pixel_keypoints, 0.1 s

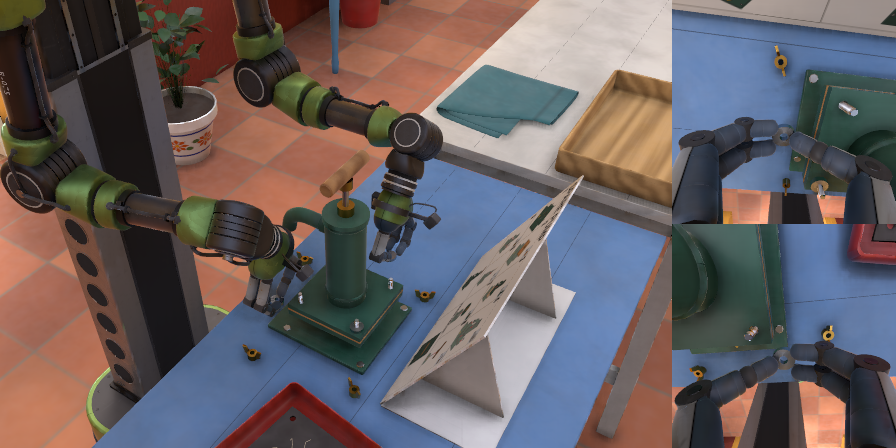R -103 134 1227, 3 75 66, -54 57 -62, 11, tips 0 -14 129, 12 15 130, -12 14 130. L 102 60 1309, 0 76 65, -53 55 -65, 11, tips 0 14 129, 12 -14 130, -12 -15 131. Base. Camera 1737, -1 -76 -64

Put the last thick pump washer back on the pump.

R445528489455596488448607494t500504498i500496498m500497498 L561483465555565469561556464t500496498i500504498m500504498 B500500500
